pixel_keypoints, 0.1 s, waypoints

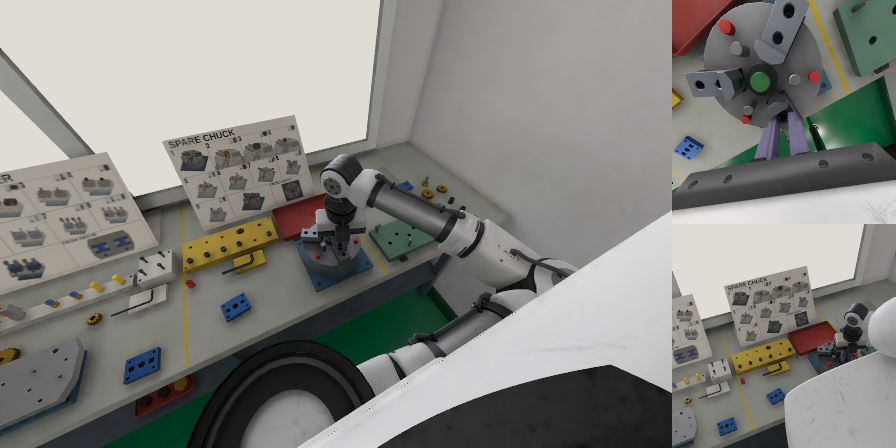R 11 58 590, 0 66 75, 99 -8 7, 13. Base. Head -26 49. Camera 1456, 0 -66 -75

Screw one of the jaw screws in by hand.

R504484500499532501506530499 B500500500 E501500
